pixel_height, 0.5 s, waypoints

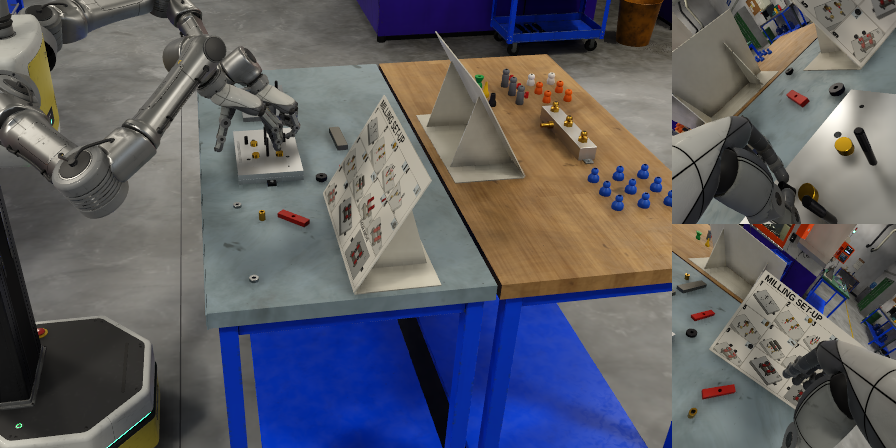R -188 775 1524, 0 100 0, 99 0 17, 104, tips 9 -10 133, 25 112 135, 7 113 135, -11 113 131. L -141 994 1992, 5 100 -1, -98 5 18, 1, tips 18 -38 122, 19 -63 124, 7 -48 70, -11 -45 61. Base. Camera 1035, 0 54 84, 100 0 0

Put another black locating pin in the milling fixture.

R246142260 L275111093500493500509t499506500i499493500m500501508r501501507
